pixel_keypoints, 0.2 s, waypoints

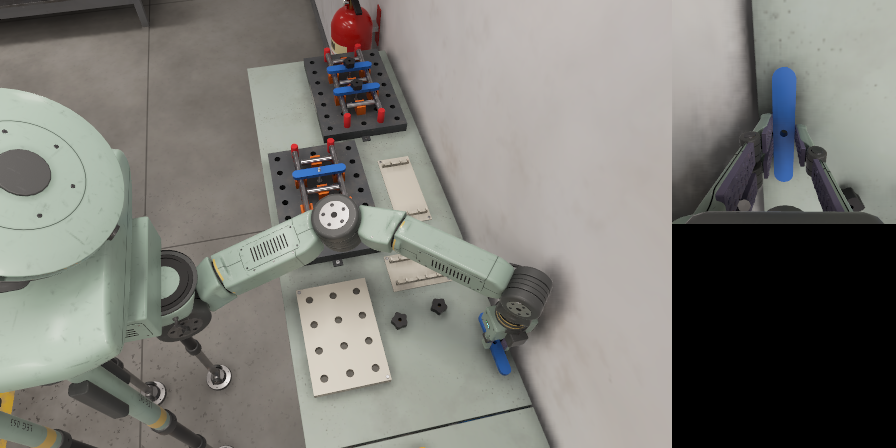R 343 249 1002, 7 54 84, -98 21 -5, 24. Base. Camera 1006, 0 -55 -84

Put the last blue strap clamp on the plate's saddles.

R667622479658654480649656482
